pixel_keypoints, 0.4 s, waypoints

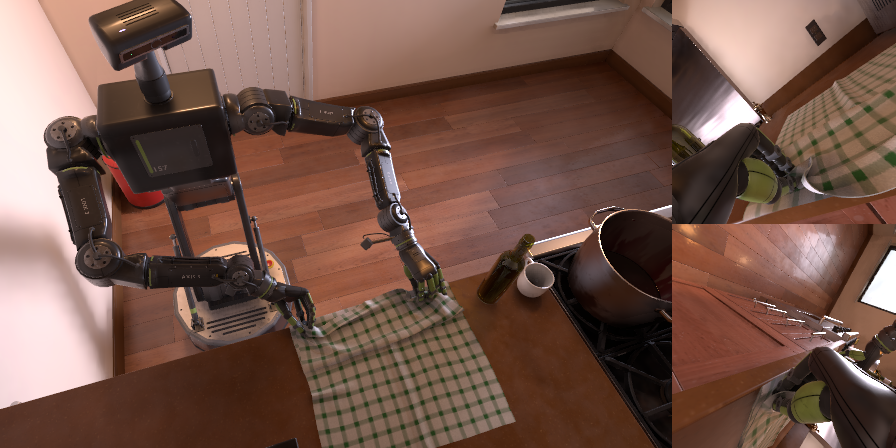R -83 263 1053, 45 89 -6, 62 -27 73, 0, tips 14 39 126, 21 51 126, 3 49 126, -13 47 122, -27 48 109. L 229 191 1110, 22 86 46, -45 -33 83, 0, tips 15 -37 125, 22 -51 126, 3 -52 126, -12 -47 122, -27 -90 109. Camera 1946, 3 -58 -81

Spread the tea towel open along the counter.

R446588500464655500469649500t501509497i500494498m501496498r500500500l500500500 L578550500583603497585607503t501484495i499509496m501505498r500499500l500500500
